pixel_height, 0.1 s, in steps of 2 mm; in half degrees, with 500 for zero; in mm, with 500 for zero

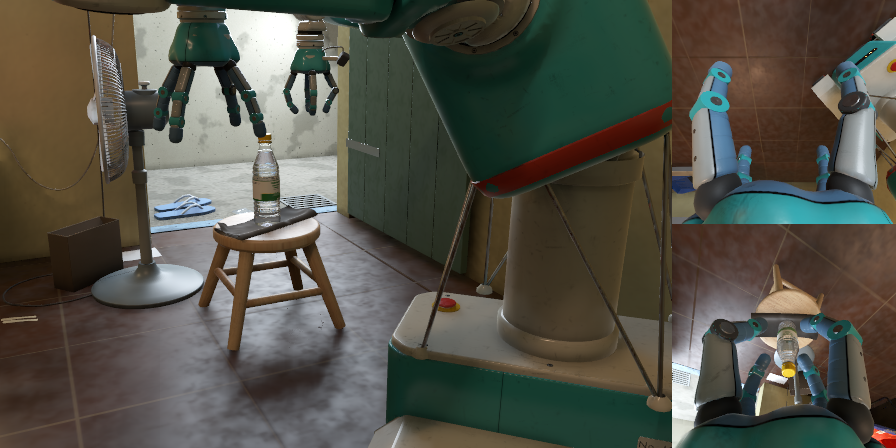R -55 146 1386, 0 100 1, -99 0 -16, 52, tips 0 -32 123, 32 0 123, 0 33 123, -32 0 123. L -163 108 805, 0 100 1, 33 -1 94, 126, tips 0 73 123, 73 0 123, 0 -73 123, -73 0 123. Camera 670, 0 28 96, 100 -1 0

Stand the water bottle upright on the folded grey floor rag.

done
